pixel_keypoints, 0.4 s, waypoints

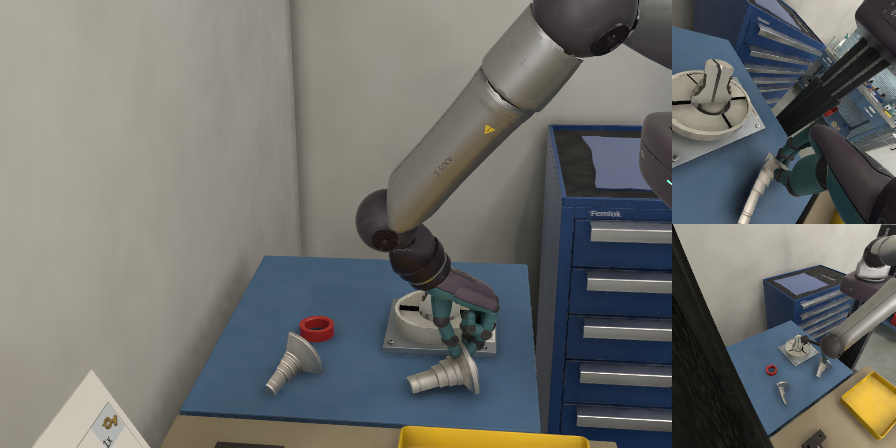R 167 165 1267, 2 93 37, 93 -15 32, 1, tips 15 39 124, 23 55 125, 10 56 125, -10 41 58, -21 40 53. Base. Camera 690, -3 -93 -37

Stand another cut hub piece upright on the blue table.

R603514534579636527591637523t504531484i497483492m495484492r500501498l500501499
